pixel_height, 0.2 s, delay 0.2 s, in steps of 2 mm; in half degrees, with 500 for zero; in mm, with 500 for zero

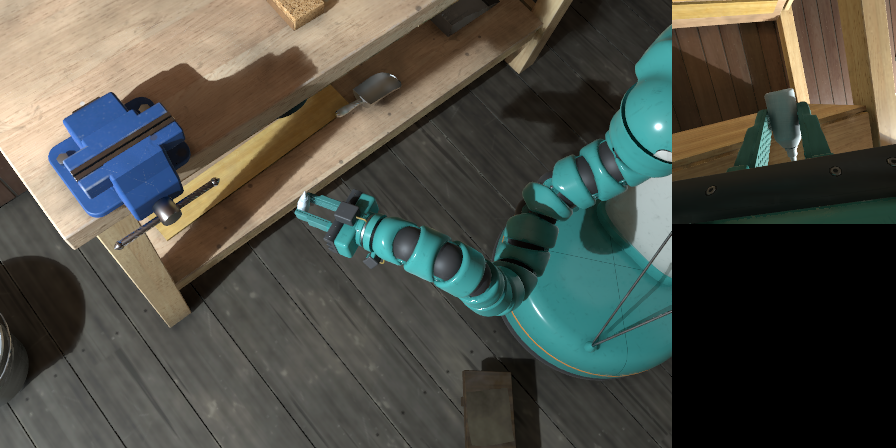R 36 1089 449, -82 34 45, -48 0 -88, 28. Camera 1732, 8 93 36, 100 -8 0

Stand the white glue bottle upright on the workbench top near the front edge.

R307197342500500500497
